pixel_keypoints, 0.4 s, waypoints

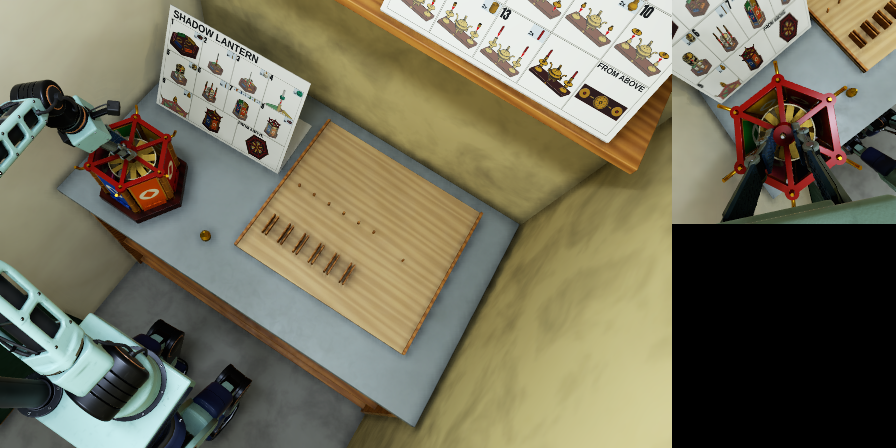R -506 -183 1189, 14 16 98, 56 80 -21, 29. Base. Camera 1321, 12 -33 -93

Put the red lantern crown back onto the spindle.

R258359500282369501295400498 B500500500
